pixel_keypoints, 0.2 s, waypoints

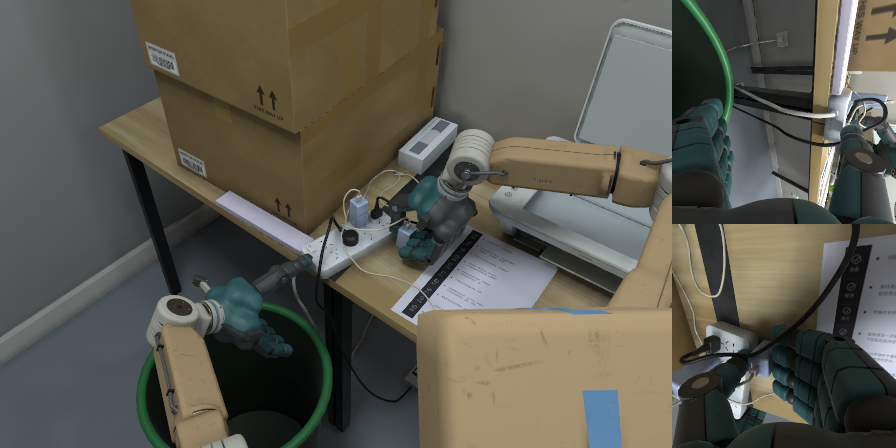R 170 36 1179, -22 56 80, 74 63 -24, 23, tips 0 -55 181, 43 -6 174, 14 -6 174, -14 -6 174, -43 -6 174. L -103 159 1160, 64 -3 77, 38 -86 -35, 156, tips 0 96 180, 43 -93 183, 14 -93 183, -14 -93 183, -43 -93 183. Camera 1632, -1 -72 -69

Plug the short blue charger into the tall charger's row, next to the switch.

R599474502573519500584531503t500525497i500489492m500489492r500489492l500489493 L403627497464559497434665497t500500500
